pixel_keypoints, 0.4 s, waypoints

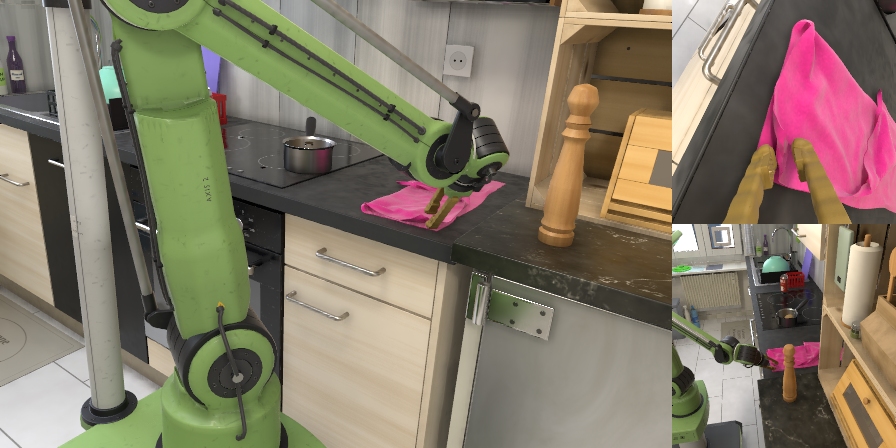R 197 -17 1135, -14 42 90, -1 -91 42, 16. Camera 1312, 5 -93 -36

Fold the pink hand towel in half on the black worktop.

R614444500596501498595471502
